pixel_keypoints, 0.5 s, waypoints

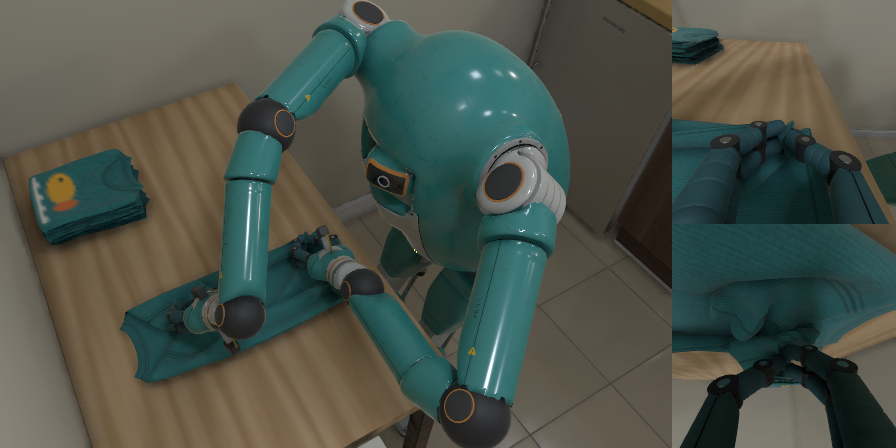R -269 152 1100, -54 6 84, -69 54 -48, 0, tips 0 -6 143, 12 7 145, -12 6 144. L -58 38 1225, -44 -31 84, 87 -38 32, 0, tips 0 7 143, 12 -7 145, -12 -8 145. Base. Camera 1793, 0 -64 -76

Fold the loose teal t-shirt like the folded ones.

R382643507359629504351639504t500509495i500494498m500494498 L499570507477528503468534503t500490495i500508497m500508497 B500500500
